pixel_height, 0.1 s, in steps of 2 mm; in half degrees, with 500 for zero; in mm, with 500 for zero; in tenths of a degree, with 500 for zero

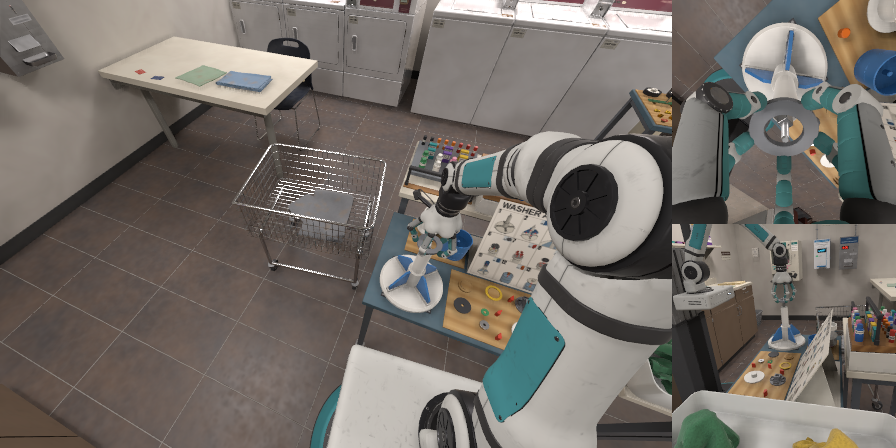R 279 653 442, 0 100 0, 93 0 -38, 66, tips 0 -41 146, 40 -13 146, 24 33 146, -24 33 146, -40 -13 146. Base. Camera 1644, 0 79 62, 100 0 0

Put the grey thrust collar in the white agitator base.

R427246484500500500485t500507498i490505497m493490497r505492498l511504497 B500500500
